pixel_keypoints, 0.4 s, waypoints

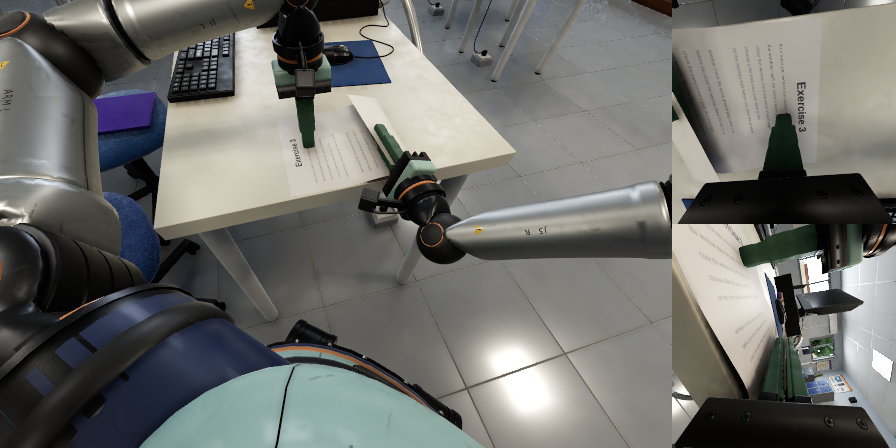R 78 -161 483, -28 -79 54, 28 -61 -74, 2. L -52 -156 504, -1 55 83, -97 21 -14, 0. Camera 1083, 0 -56 -83

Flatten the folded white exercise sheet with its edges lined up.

R567444523538379517541367524 L465280506465377504479375506
